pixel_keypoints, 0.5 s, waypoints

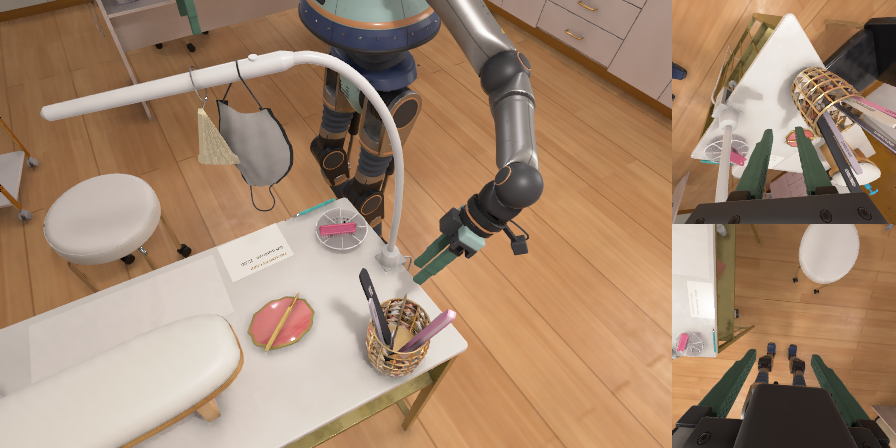R -311 -435 871, 0 61 79, -49 -69 53, 80. L 155 83 750, -51 61 61, -18 62 -77, 32. Camera 793, 0 -61 -79

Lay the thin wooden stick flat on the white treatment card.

R335118500 L644525431587600419583566422
